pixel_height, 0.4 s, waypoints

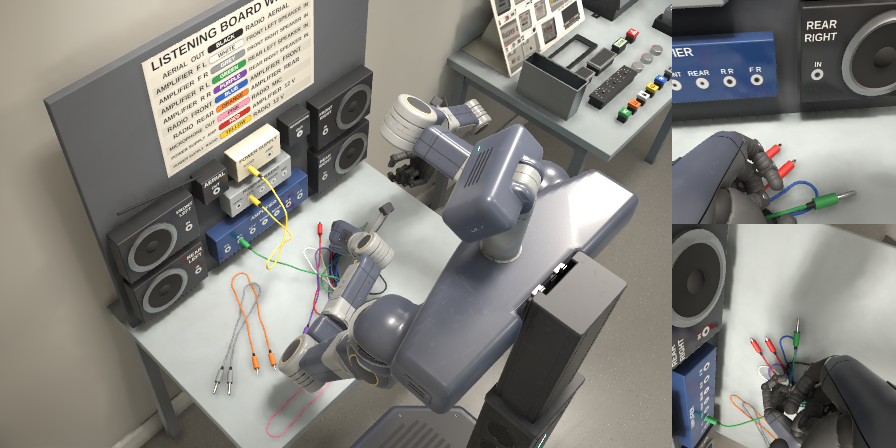R 150 1345 1217, -92 6 -40, 3 100 8, 12, tips 18 28 107, 18 67 108, 6 43 74, -10 40 66, -21 39 59. L 78 1511 1146, 28 84 47, 86 0 -51, 12, tips 17 -28 106, 17 -67 108, 6 -43 74, -10 -40 66, -21 -40 59. Base. Camera 1571, 2 79 62, 100 -2 0

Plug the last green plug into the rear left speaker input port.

R386171225500500500501t500500500i499500500m500500499r500500499l500500500 L357233032493502511499t500500500i500500500m499500500r500500500l500500500 B500500500
